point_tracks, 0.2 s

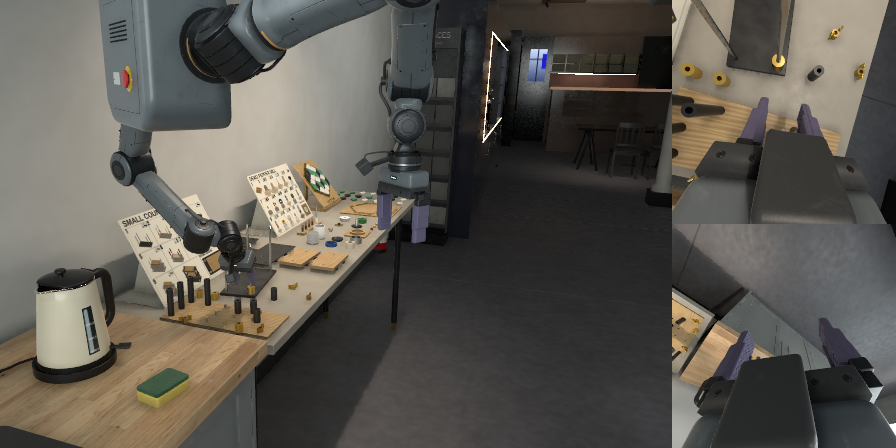R 130 11 1084, -2 96 26, 56 23 -79, 94. L -276 168 1641, 11 65 75, 98 6 -19, 44. Base. Camera 690, 2 -96 -26
0: (402.9, 169.3, 1.052)
1: (381.9, 222.2, 1.129)
2: (419.4, 235.6, 1.038)
10: (234.4, 254.5, 1.551)
11: (254.2, 279.3, 1.635)
12: (234.3, 277.6, 1.648)
base: (0.000, 0.000, 0.000)

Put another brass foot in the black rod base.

0: (402.9, 169.2, 1.052)
1: (382.0, 222.1, 1.129)
2: (419.5, 235.5, 1.038)
10: (227.2, 256.4, 1.508)
11: (250.6, 282.7, 1.585)
12: (231.8, 279.5, 1.607)
